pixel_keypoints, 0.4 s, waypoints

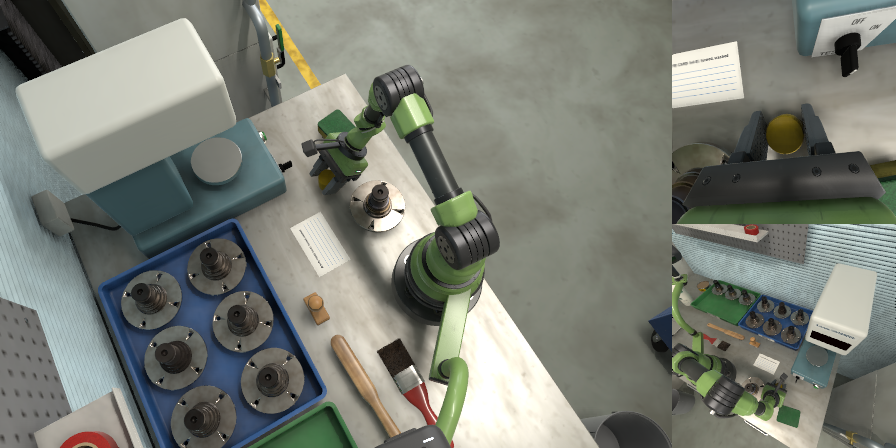R -24 -96 1114, -51 58 63, -53 -79 30, 42. Camera 1032, 0 -36 -93

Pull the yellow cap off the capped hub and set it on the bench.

R518379501495448503483420500
